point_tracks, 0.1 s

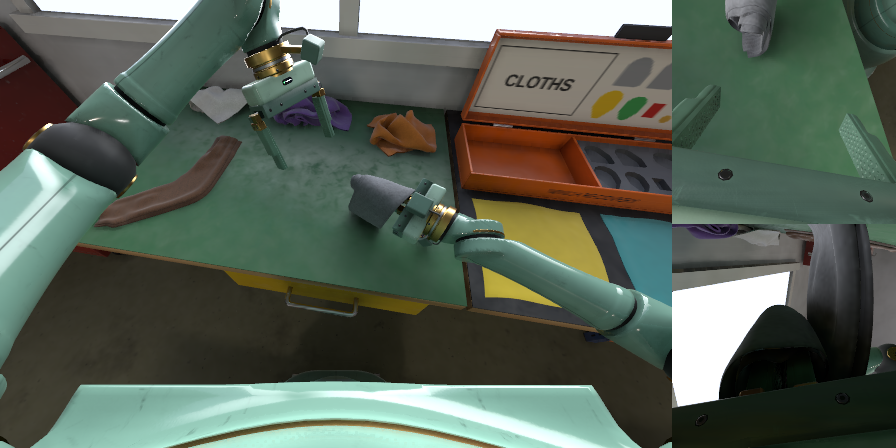R 77 -69 490, -81 -48 34, -54 83 -11, 7. L -56 -144 447, 31 73 60, -68 61 -40, 109. Base. Head 0 57. Camera 1281, 0 -54 -84
0: (429.3, 217.0, 0.449)
1: (376.9, 183.4, 0.491)
2: (369.9, 194.1, 0.488)
10: (274.5, 72.3, 0.374)
11: (277.2, 162.7, 0.421)
12: (328.8, 128.5, 0.472)
base: (0.000, 0.000, 0.000)
head: (0.001, 0.999)

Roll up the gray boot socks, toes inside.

0: (428.8, 216.6, 0.448)
1: (375.6, 184.7, 0.492)
2: (370.2, 192.1, 0.487)
10: (274.5, 72.2, 0.374)
11: (277.2, 162.7, 0.421)
12: (328.8, 128.5, 0.472)
head: (0.004, 0.997)
